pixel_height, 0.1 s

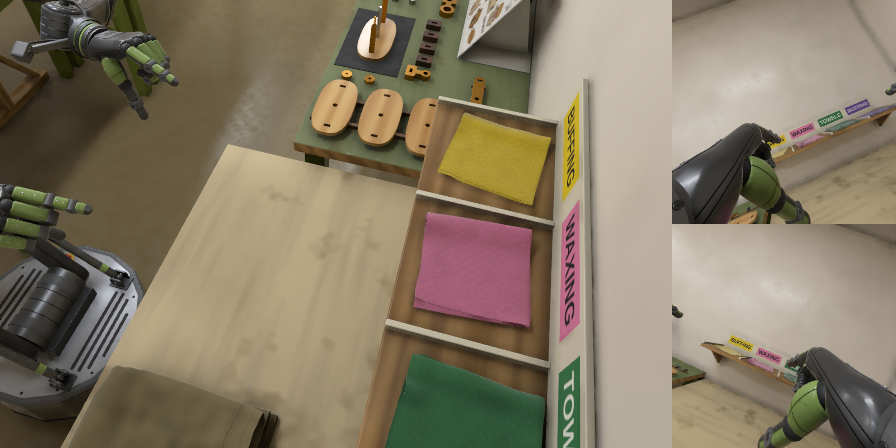R -334 569 393, 78 61 15, 62 -76 -16, 72, tips 15 -12 123, 15 106 124, 6 44 74, -10 40 66, -22 39 59. L -268 568 641, 60 60 -52, -62 76 16, 72, tips 15 13 123, 15 -105 124, 7 -43 74, -10 -40 66, -22 -39 60. Base. Camera 896, 3 82 57, 100 -4 0

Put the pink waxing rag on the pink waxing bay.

R065220328500500500499t500500500i500499500m500500500r500500500l500500500 L153095329500500500499t500499500i500501500m500500500l500500500
